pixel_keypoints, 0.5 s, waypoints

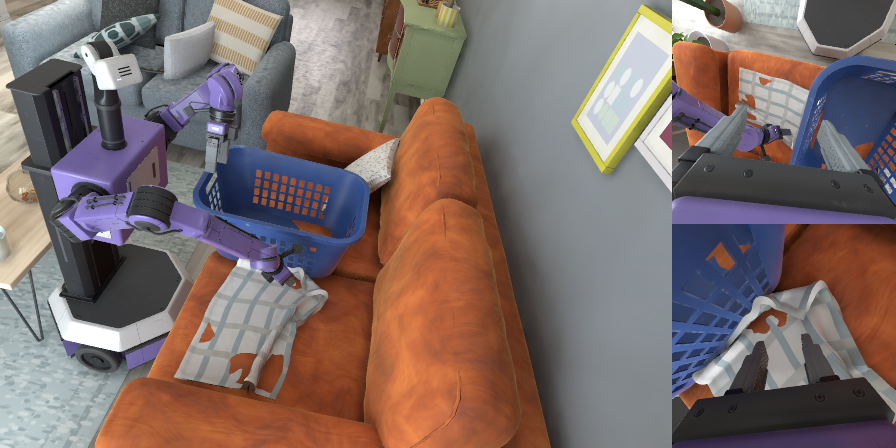R -161 171 1409, 20 38 90, 66 63 -41, 45. L -336 -171 1227, -21 90 39, 7 -38 92, 94. Camera 1202, 18 -74 -65

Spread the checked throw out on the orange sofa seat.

R430546469427561467445575475 L386345500
